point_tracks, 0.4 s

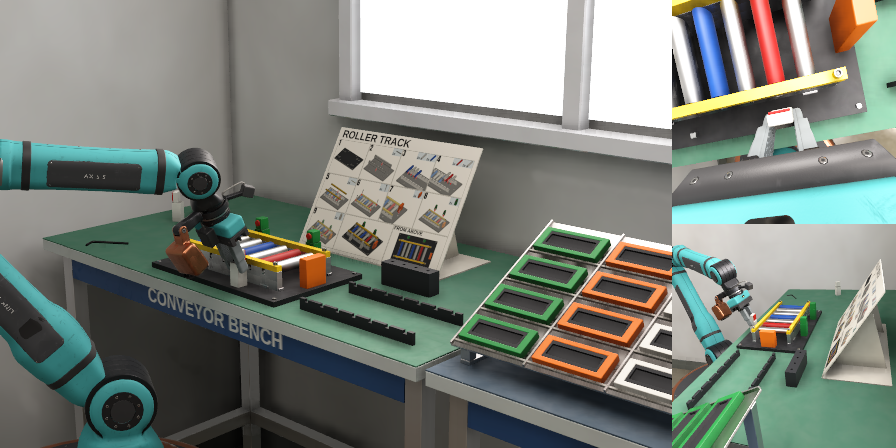R -203 83 2174, 30 80 51, 71 17 -68, 25. Base. Camera 1508, -1 -97 -25
0: (214.6, 216.1, 2.112)
1: (228.5, 261.2, 2.190)
2: (242.8, 265.6, 2.159)
base: (0.000, 0.000, 0.000)

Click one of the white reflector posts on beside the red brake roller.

0: (214.4, 220.4, 2.114)
1: (232.2, 266.6, 2.183)
2: (238.6, 268.6, 2.169)
